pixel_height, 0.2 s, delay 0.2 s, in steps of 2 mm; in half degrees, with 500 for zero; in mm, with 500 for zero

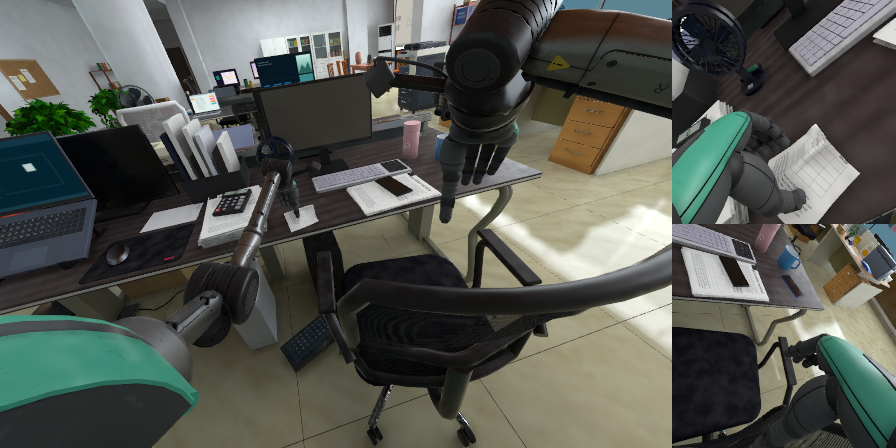R 158 197 312, 0 100 0, 51 0 86, 96, tips 15 -12 123, 21 106 124, 4 106 125, -13 107 122, -28 104 102. L -188 420 669, 1 100 2, 23 2 -97, 54, tips 15 -12 125, 21 -81 125, 4 -82 125, -13 -82 122, -28 -84 109. Camera 1221, -7 60 80, 99 12 0

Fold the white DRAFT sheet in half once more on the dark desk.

L295209399501491497492t500492500i500503500m500502500r500505500l500505500
